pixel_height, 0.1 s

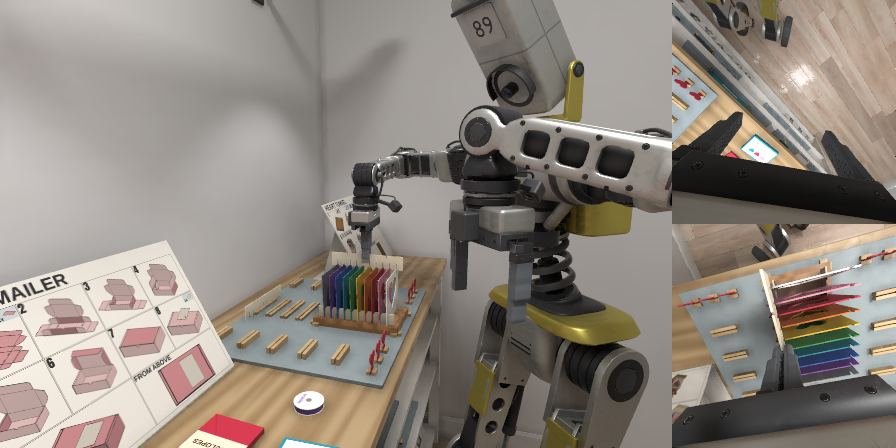R 75 268 1051, 0 100 0, -35 0 -94, 3. L 191 189 509, 0 100 0, 27 0 -96, 110. Base. Camera 441, 0 17 98, 100 2 0

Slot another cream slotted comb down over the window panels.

R365255168500500500498 B500500500
